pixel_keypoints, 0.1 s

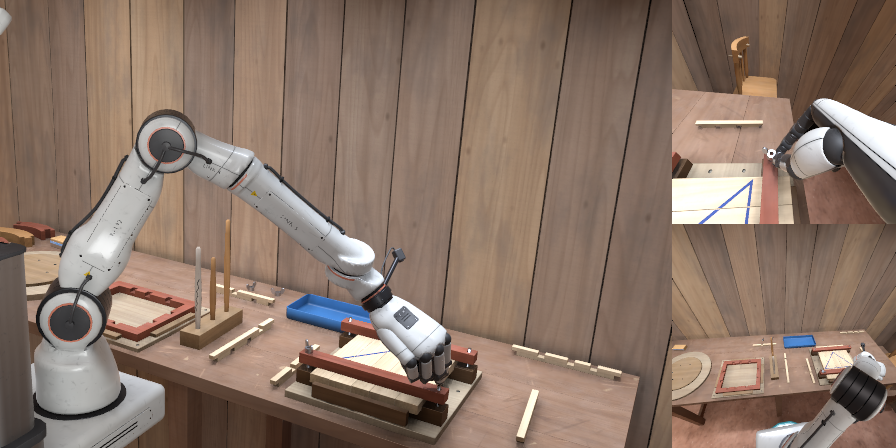R 198 305 1416, 26 81 52, 67 24 -70, 0, tips 23 56 177, 24 75 178, 9 64 89, -15 61 79, -32 59 72. Base. Camera 790, 6 -96 -27

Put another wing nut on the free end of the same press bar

R584663501t501518494i503482493m500500500r500500500l501500500 B500500500
